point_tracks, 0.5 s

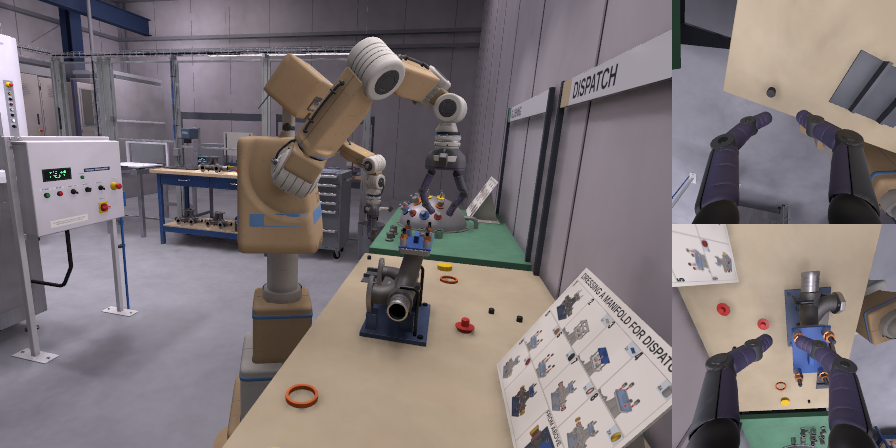R 255 -36 982, -4 97 23, -93 -12 35, 26, tips 0 -22 146, 0 21 147. L 147 55 1701, -5 97 22, 16 22 -96, 28, tips 0 23 146, 0 -22 147. Base. Camera 523, 4 -98 -22
0: (444.7, 158.4, 0.954)
1: (449.6, 209.3, 0.974)
2: (430.2, 207.3, 0.990)
3: (0.000, -0.022, 0.146)
4: (0.000, 0.021, 0.147)
10: (371.7, 208.1, 1.675)
11: (371.2, 237.6, 1.678)
12: (368.5, 234.7, 1.724)
13: (0.000, 0.023, 0.146)
14: (0.000, -0.022, 0.147)
base: (0.000, 0.000, 0.000)

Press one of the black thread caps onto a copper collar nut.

0: (445.0, 159.1, 0.952)
1: (450.2, 210.1, 0.970)
2: (430.6, 208.1, 0.987)
4: (0.000, 0.022, 0.146)
10: (370.4, 215.1, 1.704)
11: (370.2, 244.1, 1.707)
12: (367.5, 241.0, 1.753)
